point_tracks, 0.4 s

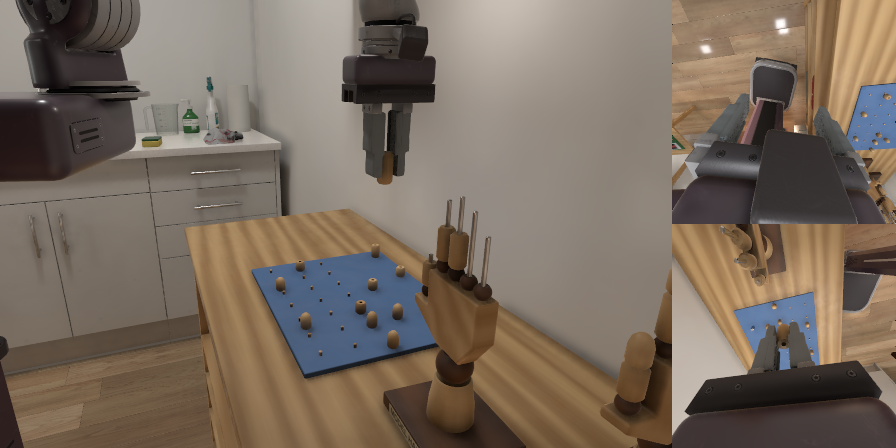R 59 -70 537, 0 95 32, -95 10 -30, 18. L -470 -156 862, 0 95 31, 100 -3 7, 94. Base. Camera 394, 0 -95 -31
0: (388.0, 57.4, 0.499)
1: (398.2, 163.2, 0.543)
2: (369.3, 165.1, 0.531)
10: (79.3, 76.2, 0.824)
11: (121.2, 141.5, 0.866)
12: (59.7, 142.3, 0.858)
base: (0.000, 0.000, 0.000)

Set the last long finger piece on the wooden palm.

0: (456.1, 25.2, 0.415)
1: (454.5, 154.0, 0.455)
2: (437.2, 155.0, 0.449)
10: (79.2, 76.2, 0.824)
11: (121.1, 141.4, 0.866)
12: (59.6, 142.3, 0.857)
base: (0.000, 0.000, 0.001)
